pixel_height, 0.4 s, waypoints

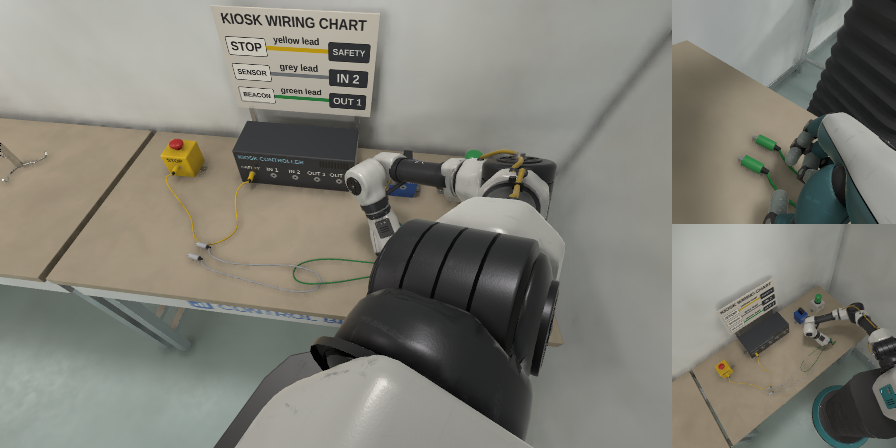R 172 669 410, 41 91 10, 14 5 -99, 15, tips 17 26 106, 17 68 108, 7 44 74, -10 40 66, -21 39 59. Base. Head -57 53. Camera 727, 0 80 60, 100 0 0

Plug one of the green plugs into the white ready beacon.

R409264040495513500499t500500500i500500500m500500500r500500499l500500500 B500500500
